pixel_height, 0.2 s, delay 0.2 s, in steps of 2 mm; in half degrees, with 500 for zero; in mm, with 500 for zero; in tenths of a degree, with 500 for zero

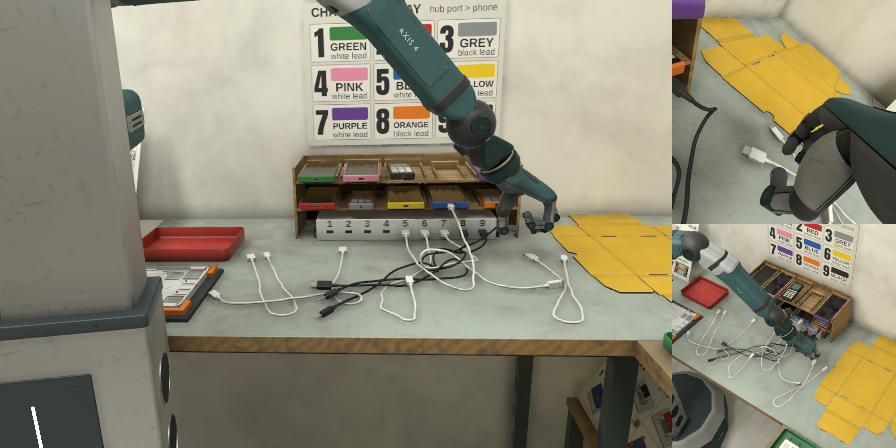R 320 307 920, 0 99 14, 100 0 2, 10, tips 17 28 105, 18 63 107, 6 44 74. Base. Camera 1178, -1 29 96, 100 3 0

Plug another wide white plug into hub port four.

R525241431500500500501t500500501i499502501m500501501 B500500500
